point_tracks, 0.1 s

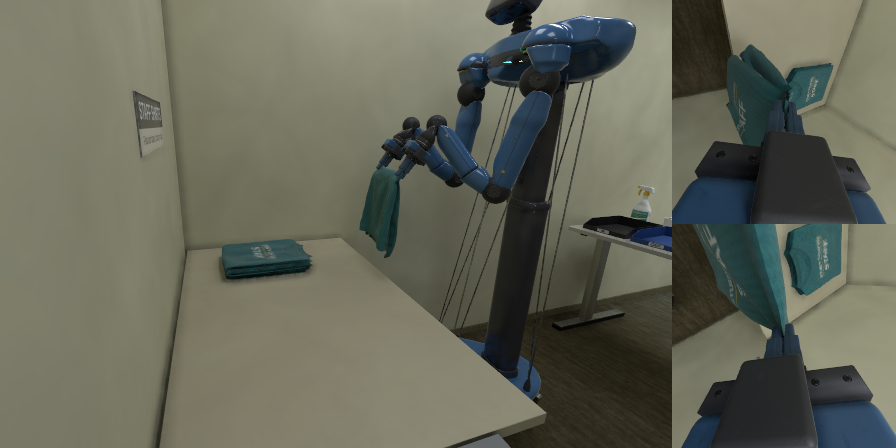R 197 -249 1530, -59 80 10, -78 -53 -32, 6. L 245 -188 1312, -59 80 10, -78 -53 -33, 7. Base. Camera 571, 3 -96 -27
0: (395.9, 144.3, 1.519)
1: (381.7, 168.4, 1.534)
2: (377.3, 165.0, 1.526)
10: (418.8, 147.2, 1.300)
11: (396.9, 171.3, 1.308)
12: (402.1, 175.3, 1.317)
base: (0.000, 0.000, 0.000)

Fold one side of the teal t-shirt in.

0: (395.9, 144.2, 1.518)
1: (381.5, 168.2, 1.533)
2: (377.5, 165.1, 1.526)
10: (418.8, 147.1, 1.299)
11: (397.2, 171.5, 1.307)
12: (401.8, 175.2, 1.315)
base: (-0.009, -0.040, 0.025)
